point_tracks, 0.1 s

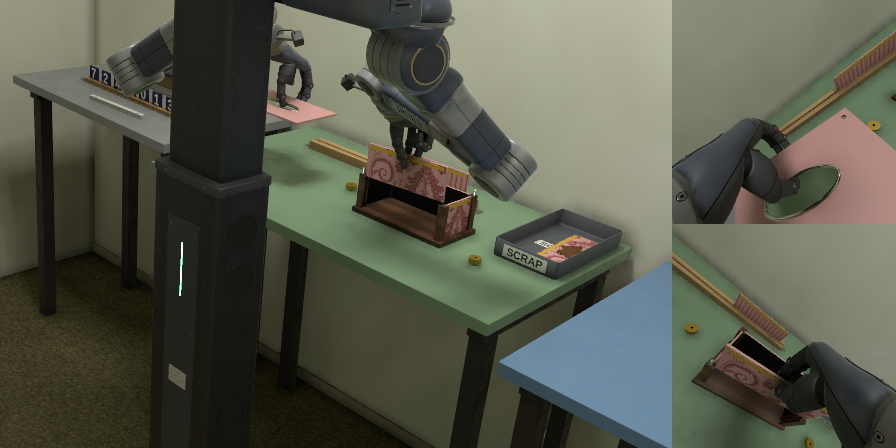R 145 -128 1908, -1 90 43, 69 -30 66, 0, tips 15 40 123, 24 52 125, 6 53 125, -10 43 56, -22 42 51. L -101 -288 2155, -9 92 39, -68 23 -70, 42, tips 16 -17 124, 24 -74 125, 6 -74 125, -10 -43 56, -22 -42 51. Base. Camera 764, 10 -91 -39
0: (408.2, 104.6, 1.857)
1: (402.5, 161.9, 1.902)
2: (408.7, 159.4, 1.915)
3: (0.015, 0.040, 0.123)
4: (0.024, 0.052, 0.125)
5: (0.006, 0.053, 0.125)
6: (-0.010, 0.043, 0.056)
7: (-0.022, 0.042, 0.051)
10: (295.4, 47.6, 2.108)
11: (281.9, 100.7, 2.133)
12: (300.8, 97.1, 2.176)
13: (0.016, -0.017, 0.124)
14: (0.024, -0.074, 0.125)
15: (0.006, -0.074, 0.125)
16: (-0.010, -0.043, 0.056)
17: (-0.022, -0.042, 0.051)
base: (0.000, 0.000, 0.000)

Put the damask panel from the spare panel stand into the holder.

0: (408.0, 105.1, 1.859)
1: (402.3, 162.4, 1.904)
2: (408.6, 159.9, 1.917)
3: (0.022, 0.083, 0.095)
4: (0.017, 0.027, 0.110)
5: (0.004, 0.031, 0.111)
6: (-0.010, 0.044, 0.056)
7: (-0.021, 0.042, 0.051)
10: (295.5, 47.4, 2.108)
11: (284.3, 100.0, 2.139)
12: (298.4, 97.4, 2.171)
13: (0.017, -0.029, 0.122)
14: (0.023, -0.068, 0.124)
15: (0.006, -0.068, 0.123)
17: (-0.022, -0.041, 0.051)
